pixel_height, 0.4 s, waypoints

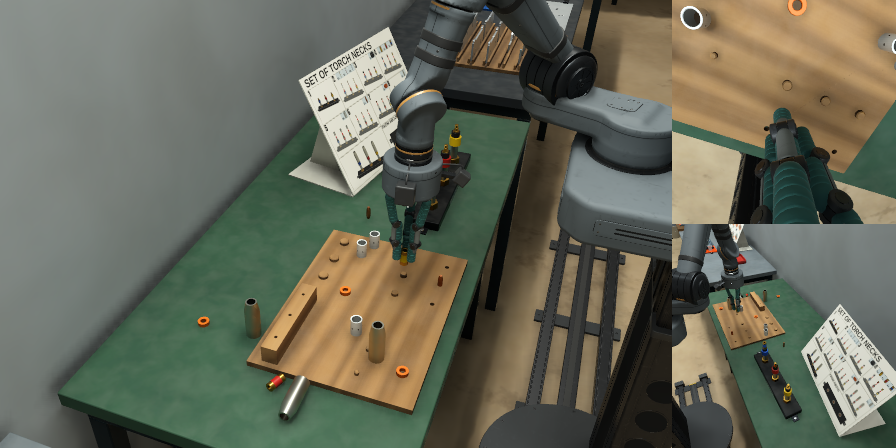R 127 767 995, -1 100 -1, -71 0 71, 15. Base. Camera 892, 0 58 82, 100 0 0

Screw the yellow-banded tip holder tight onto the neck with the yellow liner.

R424192158501470499485 B500500500
